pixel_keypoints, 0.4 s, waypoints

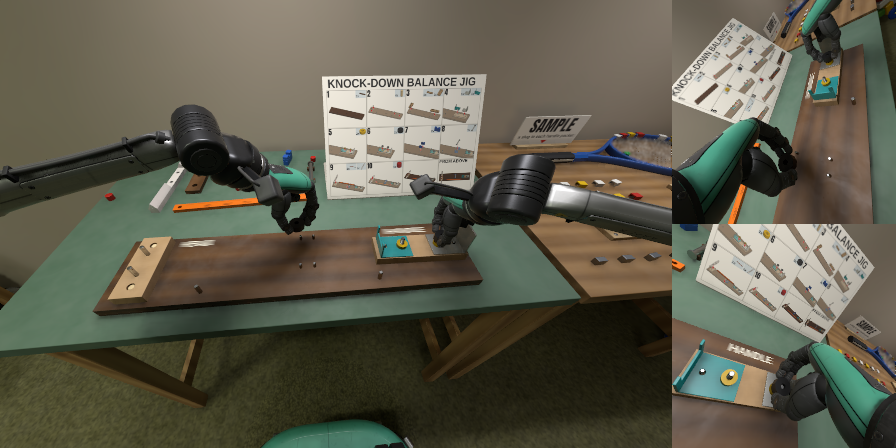R 213 21 487, -1 69 72, 21 -70 68, 23, tips 15 27 124, 23 64 125, 6 66 126, -10 41 58, -22 41 52. L -74 -3 458, -2 70 71, -71 50 -50, 23, tips 16 -27 125, 24 -64 125, 7 -66 126, -10 -41 61, -21 -40 56. Base. Head -5 38. Camera 435, 1 -70 -72

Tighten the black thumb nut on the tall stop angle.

R627443501601520514606508486t501508498i500498499m500493498r500501499l500500500 L453415499455502508466491491t500496499i500501500m500503499r500500499l500500500 B500500500
